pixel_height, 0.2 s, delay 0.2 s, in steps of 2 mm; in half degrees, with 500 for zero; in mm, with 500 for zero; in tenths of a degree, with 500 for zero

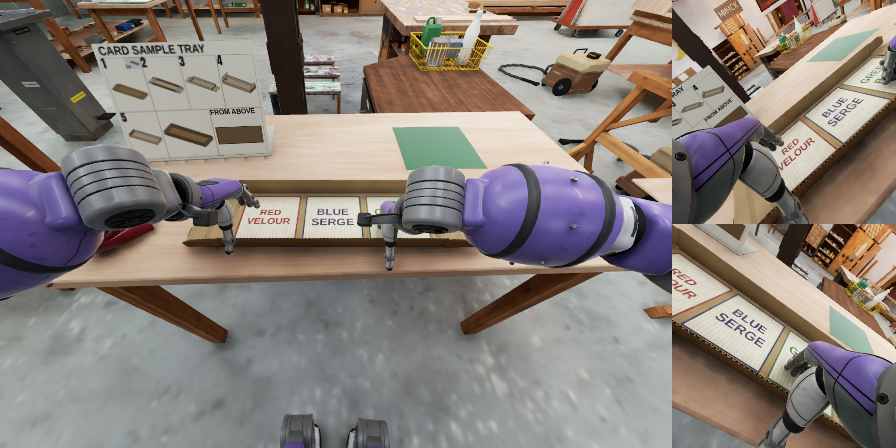R 109 408 270, 0 99 -14, 4 14 99, 96, tips 15 -11 123, 21 104 125, 4 102 126, -12 107 122. L -189 354 279, 4 100 2, -18 3 -98, 96, tips 15 10 123, 21 -104 125, 3 -106 126, -12 -105 121. Base. Camera 1273, 0 78 62, 100 0 0

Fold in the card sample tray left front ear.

R385246428495500500499t501501500i500500500m500497502r500498500 L221220462522513495500t500500501i500500500m500499500 B500500500
